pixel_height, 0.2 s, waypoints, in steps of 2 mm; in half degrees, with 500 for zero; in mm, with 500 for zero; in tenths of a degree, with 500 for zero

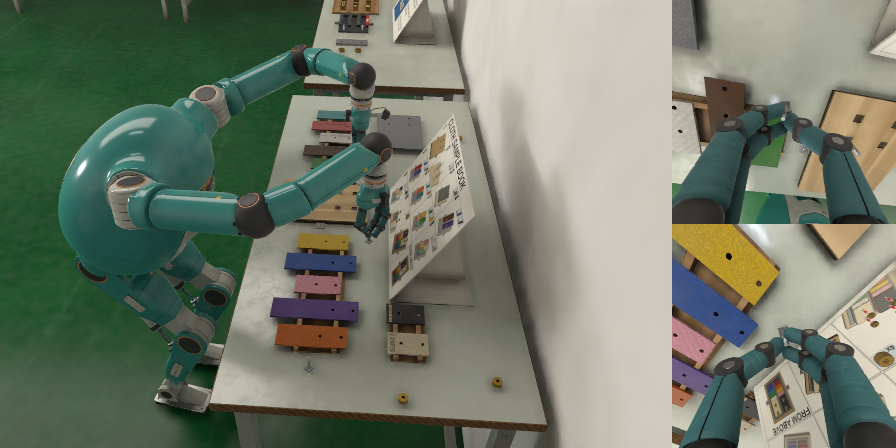R 93 885 1038, 0 100 0, 76 0 66, 0, tips 0 -7 145, 12 8 147, -12 5 146. L 77 888 1404, 0 100 0, 6 0 -100, 0, tips 0 7 146, 12 -8 147, -12 -3 146. Base. Camera 1813, 1 64 77, 100 -1 0

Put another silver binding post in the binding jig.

R370230464t500503499i500495498m500500500 L358155462500507500500t500495498i500505497m500502499
